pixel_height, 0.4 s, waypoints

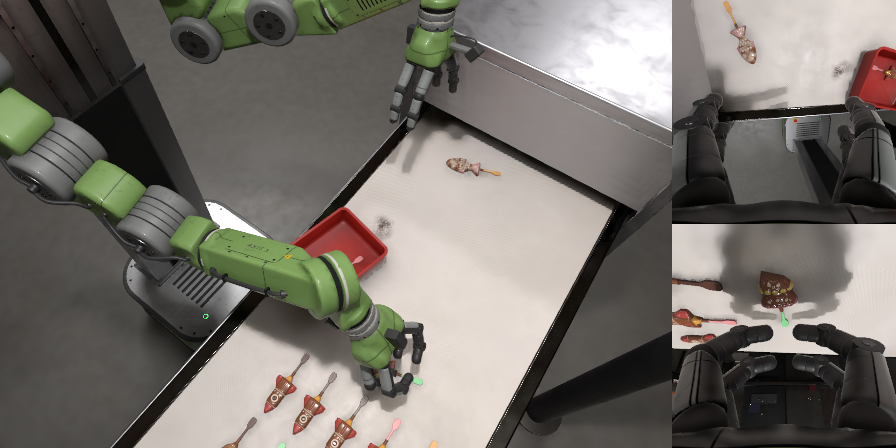R 116 795 179, 50 83 -25, 45 0 89, 18, tips 18 -17 131, 18 16 131, -18 16 131, -18 -16 131. L 169 658 645, 3 98 -20, -63 -14 -76, 126, tips 18 74 147, 18 -74 147, -18 -74 147, -18 74 147. Camera 844, 0 87 50, 100 0 0

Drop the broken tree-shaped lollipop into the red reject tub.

R417381013500500499496t500501499i500497499m500497499r500503499 L424100185
